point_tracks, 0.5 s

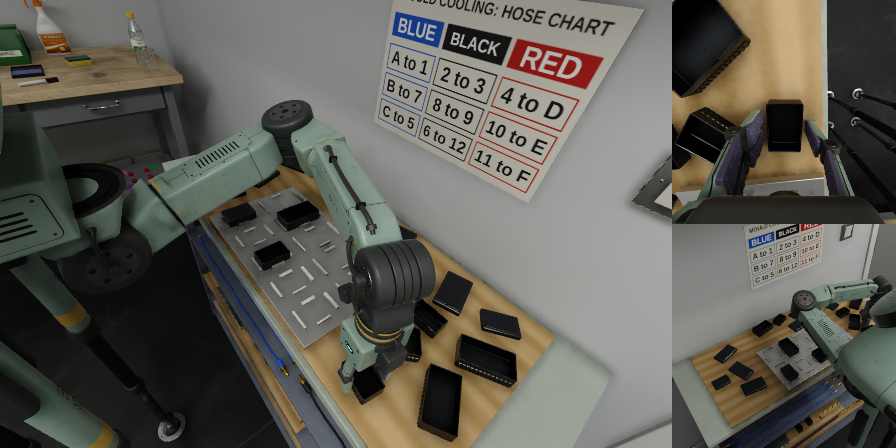R 46 240 501, -7 76 65, -87 28 -42, 54. Base. Camera 1392, 7 -75 -65
0: (374.5, 332.5, 0.422)
1: (381.6, 360.8, 0.516)
2: (343.6, 382.8, 0.485)
base: (0.000, 0.000, 0.000)

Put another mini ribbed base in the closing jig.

0: (374.5, 332.3, 0.422)
1: (376.5, 363.7, 0.511)
2: (349.4, 379.5, 0.489)
